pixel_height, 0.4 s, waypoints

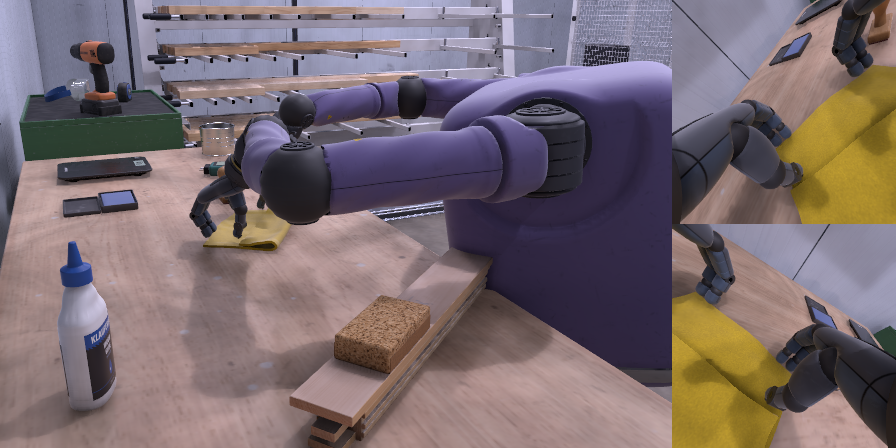R -175 357 1184, -1 100 -9, -100 0 4, 34, tips 17 15 106, 26 65 106, 7 65 106. L -198 361 1029, 2 100 9, 97 1 -25, 36, tips 17 -15 105, 26 -67 106, 7 -67 106. Camera 389, 0 32 95, 100 0 0

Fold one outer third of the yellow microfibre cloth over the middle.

R246201031500500499503t500498500i500501500m500501500 L221228028500500499502t500502500i500500500m500500500
